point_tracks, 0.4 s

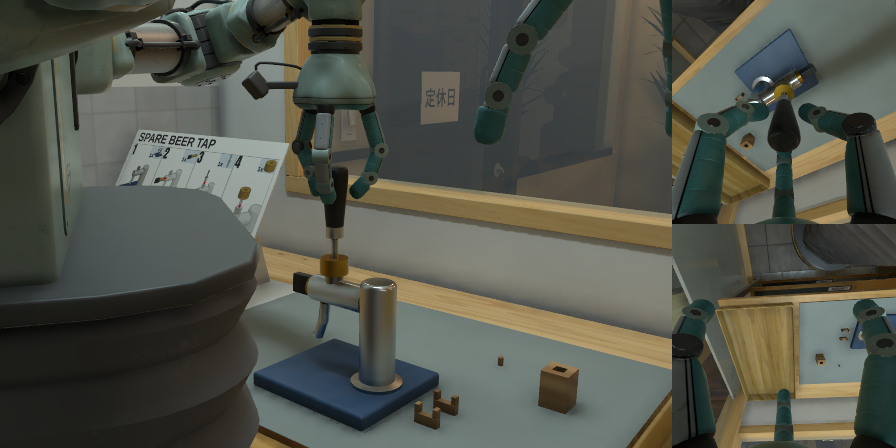R 173 -57 398, -1 98 21, -29 -21 93, 142, tips 0 -82 147, 71 41 147, -71 41 147. L -2 -43 792, -1 98 21, -71 -15 69, 36, tips 0 26 147, 23 -13 147, -23 -13 147. Base. Camera 379, 1 -98 -21
0: (656.5, -98.7, 0.372)
1: (755.2, 137.3, 0.322)
2: (551.8, 116.1, 0.474)
3: (0.000, -0.082, 0.147)
4: (0.071, 0.041, 0.147)
5: (-0.071, 0.041, 0.147)
10: (334.0, 79.4, 0.766)
11: (316.4, 183.0, 0.811)
12: (351.2, 188.8, 0.773)
13: (0.000, 0.026, 0.147)
14: (0.023, -0.013, 0.147)
15: (-0.023, -0.013, 0.147)
base: (0.000, 0.000, 0.000)

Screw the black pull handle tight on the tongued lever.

0: (656.6, -98.9, 0.372)
1: (755.4, 137.3, 0.322)
2: (551.9, 116.1, 0.473)
10: (334.0, 79.7, 0.767)
11: (320.6, 184.0, 0.808)
12: (346.5, 188.5, 0.777)
13: (0.000, 0.019, 0.147)
14: (0.016, -0.009, 0.147)
15: (-0.016, -0.009, 0.147)
